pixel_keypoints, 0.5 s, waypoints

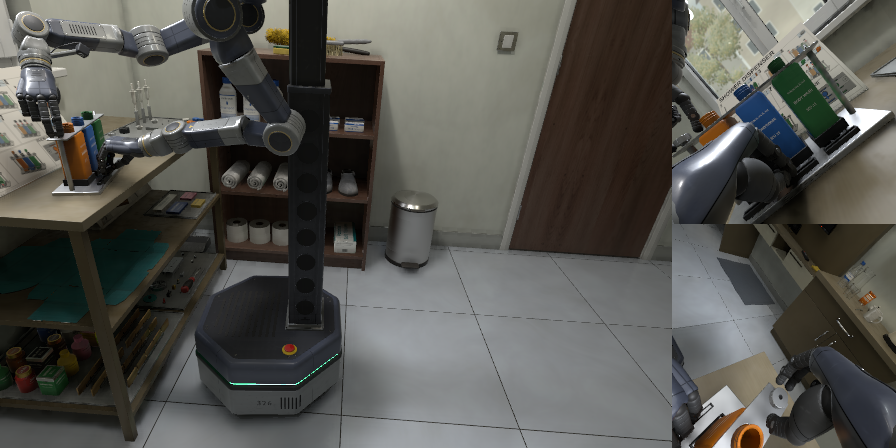R -670 -227 982, -5 90 44, 46 41 -79, 37, tips 15 21 125, 24 72 125, 6 73 125, -10 40 66, -21 39 60. L -637 -156 1154, -62 70 36, 79 55 28, 0, tips 13 -48 122, 22 -49 125, 3 -51 126, -12 -47 122, -28 -49 110. Base. Camera 1199, 5 -89 -45

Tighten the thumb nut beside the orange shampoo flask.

R208279498225354494218361504t500507500i500493500m500491500r500499500l500499500 L293369501278421501271415501t503501501i499506498m501504498r500500500l500500500 B500500500
